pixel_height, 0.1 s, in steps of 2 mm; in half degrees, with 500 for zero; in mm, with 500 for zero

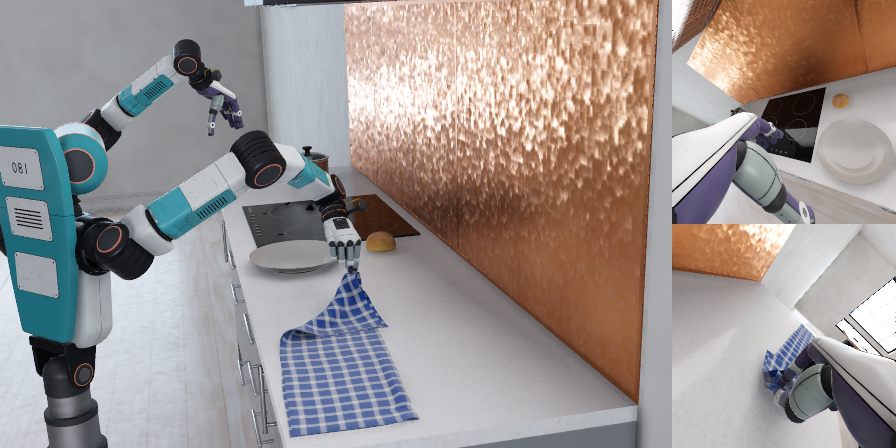R 9 617 1854, 4 99 -16, 28 -17 -95, 0, tips 15 40 120, 17 55 121, 7 32 70, -8 29 64, -17 31 57. L -310 301 2176, 0 100 0, -56 0 -83, 93, tips 15 10 122, 21 -103 119, 4 -105 123, -13 -106 119, -28 -102 98. Camera 1615, -1 26 97, 100 5 0

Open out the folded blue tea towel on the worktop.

R352281486500500500500t504526486i506470484m501499500r500499499l501500501 L225127657
